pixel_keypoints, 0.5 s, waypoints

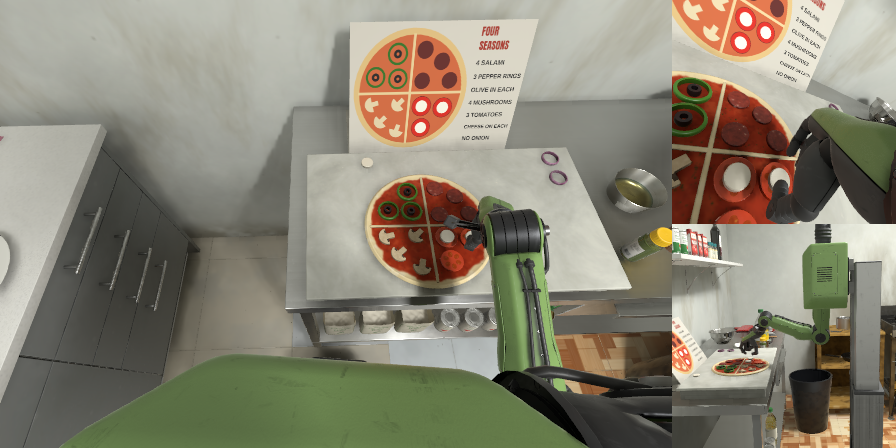R 293 16 703, 0 47 88, 46 -79 41, 20, tips 17 22 106, 17 72 108, 6 44 74, -10 40 66. Camera 1623, 0 -47 -88

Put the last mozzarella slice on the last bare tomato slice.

R627425526607488519610462525t500498500i500502500m500500500r500500500
